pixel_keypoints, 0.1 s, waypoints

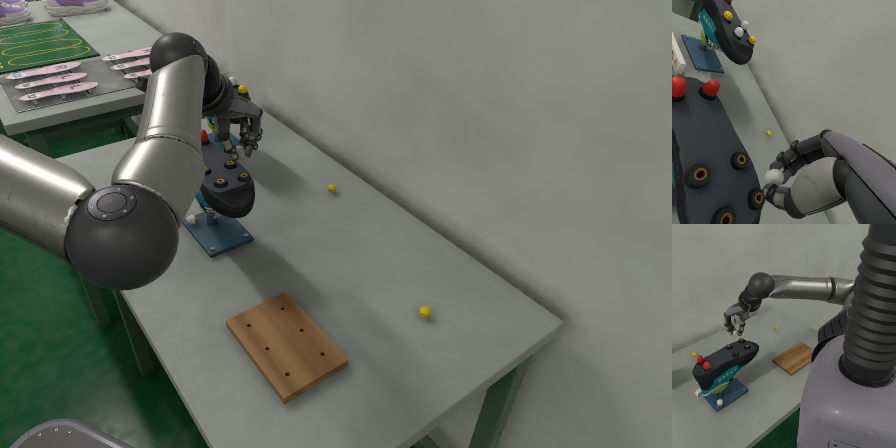R -153 -116 823, -1 79 61, 57 -49 65, 10, tips 12 28 104, 19 52 105, 5 49 105, -8 36 47. Base. Camera 619, 2 -80 -61

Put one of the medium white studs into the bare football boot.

R384277522389387524397380517t501510497i499494498m500496498r500499501 B500501501
